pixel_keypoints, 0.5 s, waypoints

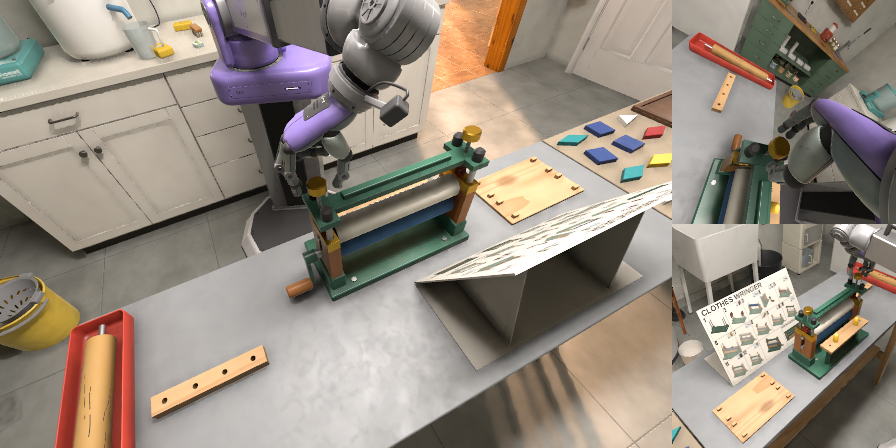R -30 -63 464, 7 64 76, -100 9 2, 47, tips 15 16 122, 24 78 123, 6 78 123, -8 31 77, -18 32 68. Base. Camera 586, -7 -65 -76

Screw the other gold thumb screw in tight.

R467329501497425521462449481t500501500i500500500m500501500r500500500l500500502
